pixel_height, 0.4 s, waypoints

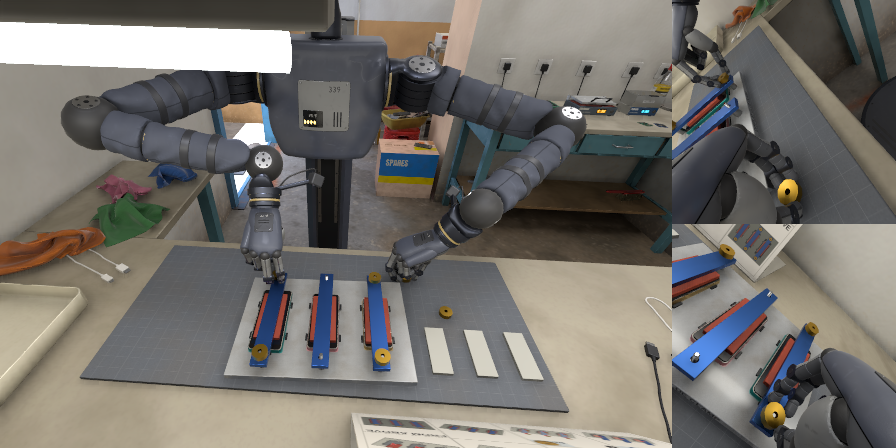R -114 470 460, 0 100 -1, 6 -1 -100, 12, tips 6 32 123, 26 61 126, 6 57 122, -10 42 56, -22 42 51. L 168 510 499, 0 100 0, 100 0 -4, 18, tips 14 -29 124, 24 -61 126, 6 -62 125, -10 -42 56, -22 -42 51. Base. Camera 533, 1 60 80, 100 -2 0

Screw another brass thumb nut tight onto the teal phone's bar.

R277267076501499500527t505486501i501513499m500517503r500499504l500499504 L405274024500500500485t502484496i498509497m500507497r500501501l500500500 B500500501
